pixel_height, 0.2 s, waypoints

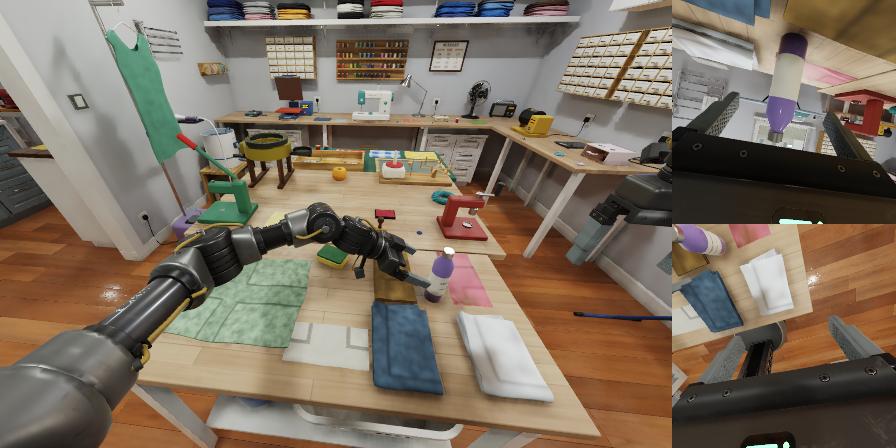R 421 237 249, 0 100 0, 99 0 -17, 110. L 215 440 440, 87 50 1, -1 0 100, 110. Base. Camera 569, 0 57 82, 100 0 0

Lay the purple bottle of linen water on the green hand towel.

R623259331 L431271105500500500472 B500500500
